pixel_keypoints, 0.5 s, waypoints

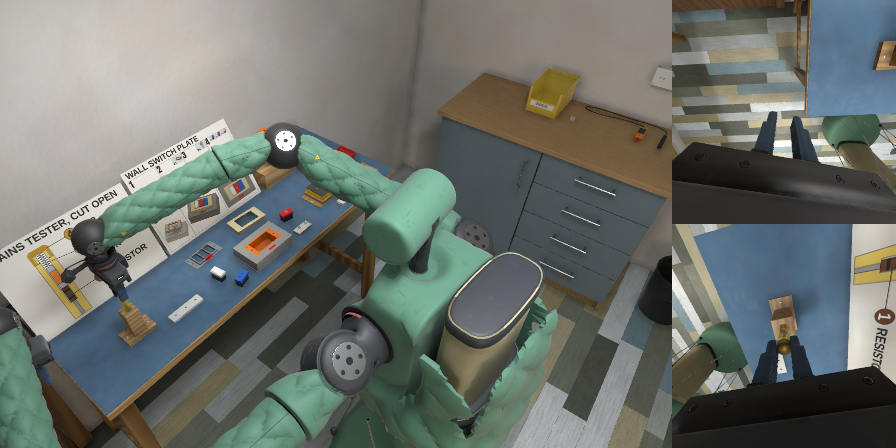R -564 183 1258, 0 73 69, -79 -42 44, 18. L -668 358 1085, 0 73 69, 81 -40 42, 20. Camera 1987, 0 -73 -69

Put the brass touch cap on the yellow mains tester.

R270558501287608501283598500 L181692500
